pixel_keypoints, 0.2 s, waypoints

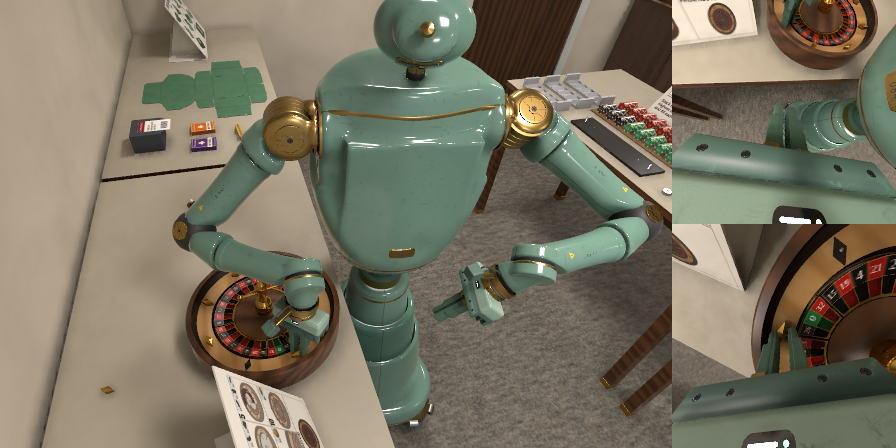R -82 272 943, -9 81 58, -88 -34 33, 13. L 215 184 881, -68 53 51, 3 -68 73, 4. Base. Camera 1754, 3 -73 -68

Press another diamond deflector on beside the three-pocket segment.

R464629501472692499453678504 L653593499602623501604642496 B500500500
